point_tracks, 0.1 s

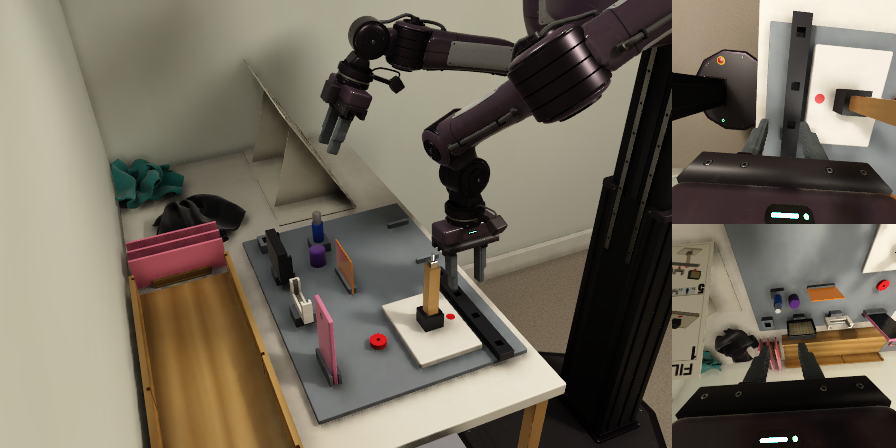R -13 -157 1151, -35 85 40, 34 51 -79, 40. L 240 100 1101, 11 89 44, -94 24 -26, 44. Base. Camera 777, -6 -83 -56
0: (350.4, 83.0, 1.103)
1: (323.2, 135.5, 1.175)
2: (333.6, 147.9, 1.128)
10: (464.0, 219.0, 1.048)
11: (449.6, 281.7, 1.092)
12: (480.1, 272.5, 1.109)
base: (0.000, 0.000, 0.000)

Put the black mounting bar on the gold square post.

0: (350.3, 83.0, 1.104)
1: (323.2, 135.5, 1.175)
2: (333.5, 147.9, 1.128)
10: (453.8, 214.7, 1.064)
11: (437.0, 273.9, 1.117)
12: (467.0, 265.2, 1.133)
